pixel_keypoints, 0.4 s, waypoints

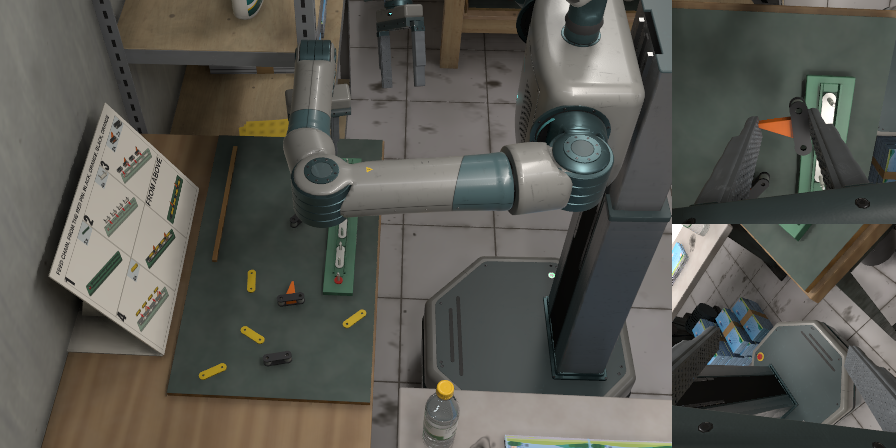R 152 -323 2003, 7 99 16, -46 -11 88, 128. L -33 -160 1899, 2 61 79, 99 -11 6, 47. Base. Camera 1496, -3 -61 -79

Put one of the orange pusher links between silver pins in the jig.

R562207500583286500549289500 L499357489514415487486414492 B500500500
